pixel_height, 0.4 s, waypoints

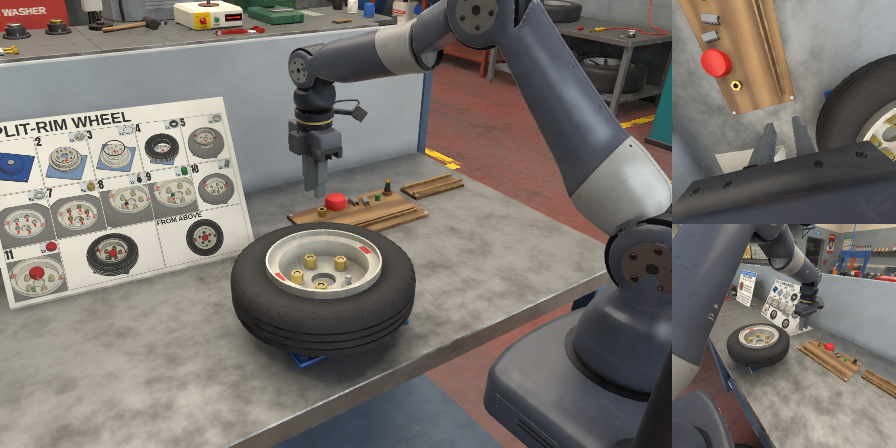R -33 450 963, 0 100 -1, 57 -1 -82, 25. Base. Camera 573, 1 48 88, 100 -2 0

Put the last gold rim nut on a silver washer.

R319182098500486500500
